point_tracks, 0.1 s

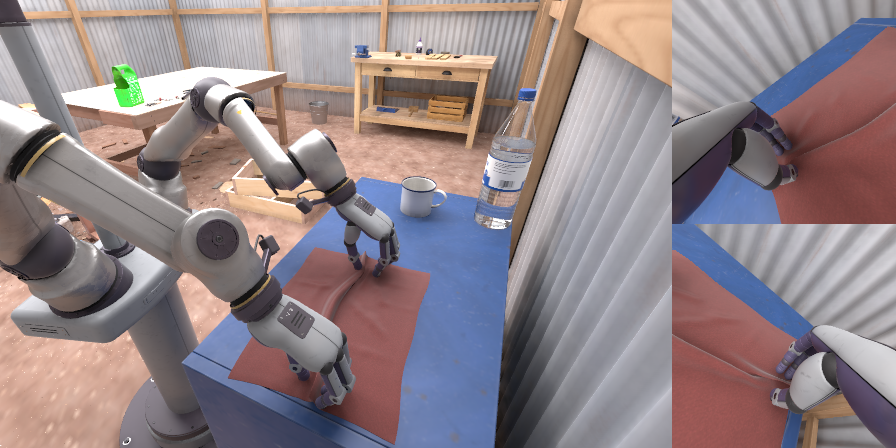R -28 220 483, 1 84 55, 93 19 -32, 23, tips 16 31 137, 24 71 138, 6 71 138, -14 72 134. L 65 86 687, 1 84 54, -93 -19 32, 24, tips 17 -31 137, 24 -71 139, 6 -71 138, -14 -72 134. Camera 463, -2 -84 -54
0: (311.6, 318.8, 0.417)
1: (302.2, 370.7, 0.489)
2: (329.6, 380.9, 0.476)
3: (0.016, 0.031, 0.137)
4: (0.024, 0.071, 0.138)
5: (0.006, 0.071, 0.138)
6: (-0.014, 0.072, 0.134)
10: (369.4, 214.7, 0.622)
11: (356.8, 262.4, 0.694)
12: (377.3, 267.3, 0.680)
13: (0.017, -0.031, 0.137)
14: (0.024, -0.071, 0.139)
15: (0.006, -0.071, 0.138)
16: (-0.014, -0.072, 0.134)

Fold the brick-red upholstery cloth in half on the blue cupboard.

0: (312.0, 321.2, 0.419)
1: (305.1, 373.5, 0.490)
2: (326.9, 381.6, 0.479)
3: (0.016, 0.036, 0.137)
4: (0.024, 0.066, 0.138)
5: (0.005, 0.066, 0.138)
6: (-0.014, 0.067, 0.134)
10: (369.4, 217.4, 0.626)
11: (358.8, 265.0, 0.696)
12: (374.2, 268.8, 0.686)
13: (0.017, -0.037, 0.137)
14: (0.023, -0.064, 0.139)
15: (0.005, -0.066, 0.138)
16: (-0.014, -0.067, 0.134)
